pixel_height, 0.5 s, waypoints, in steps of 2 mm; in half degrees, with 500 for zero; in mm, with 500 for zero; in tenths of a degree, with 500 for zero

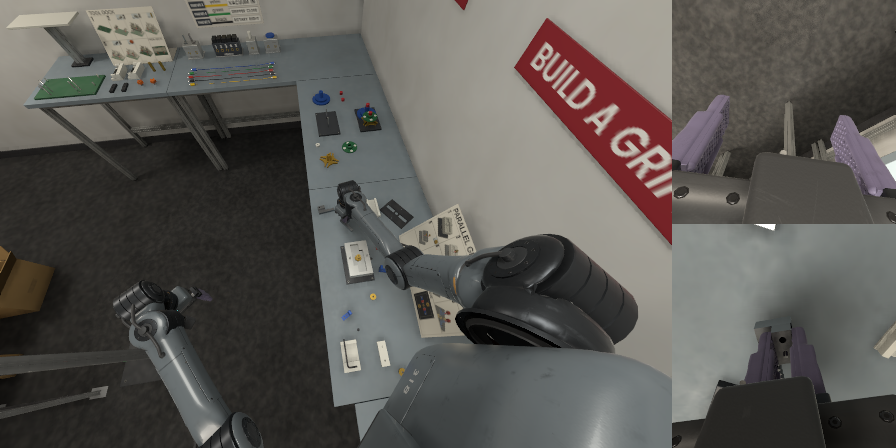R 46 894 486, 1 100 1, 73 -1 68, 16. L -440 735 74, 0 100 0, 64 0 77, 94. Base. Camera 1811, 0 89 45, 100 0 0

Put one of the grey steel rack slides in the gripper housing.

R352229496501545496485 L192309538 B500500500
